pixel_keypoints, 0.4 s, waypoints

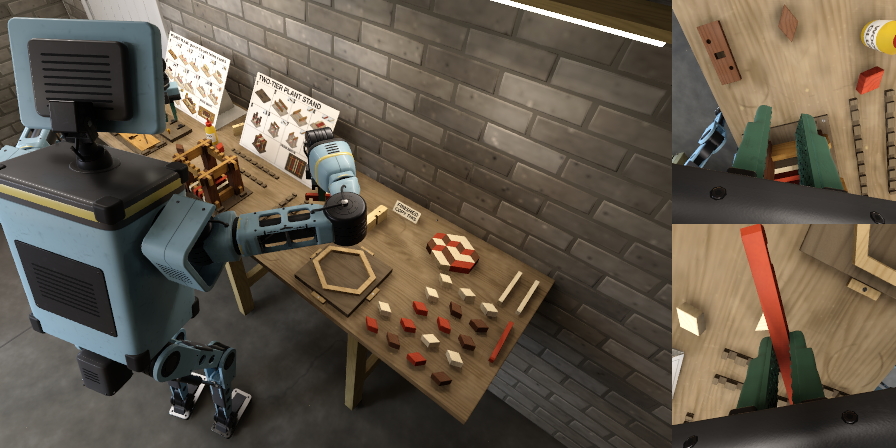R -43 -90 1320, 1 67 74, -6 74 -67, 11. L -603 -390 1536, 0 68 74, 94 -25 24, 22. Base. Camera 1076, 0 -67 -74

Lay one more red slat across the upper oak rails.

R438385518442427513443433519 L325294500
